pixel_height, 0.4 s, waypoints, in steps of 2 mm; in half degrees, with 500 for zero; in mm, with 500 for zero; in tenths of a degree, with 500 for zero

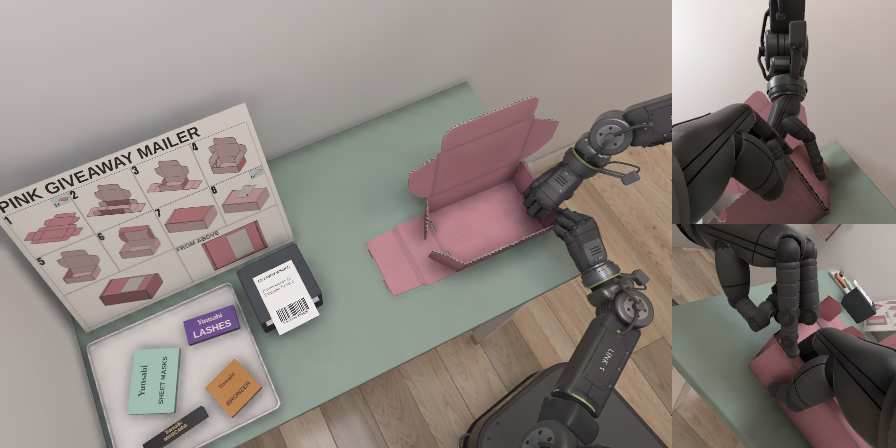R 406 932 449, 2 100 2, -79 3 -61, 7, tips 15 30 103, 17 51 105, 3 49 104, -11 45 102, -23 47 92. L 422 893 419, -32 56 76, 22 83 -51, 0, tips 18 -37 67, 13 -50 107, 5 -36 63, -9 -34 55, -19 -33 51. Base. Camera 1738, 0 91 41, 100 0 0

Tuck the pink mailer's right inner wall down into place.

R540212400500499499493t499509497i500492497m500499500r500499500l500500500 L554219417498499499500t500499500i505525490m500499500r500500501l500500500 B500500500
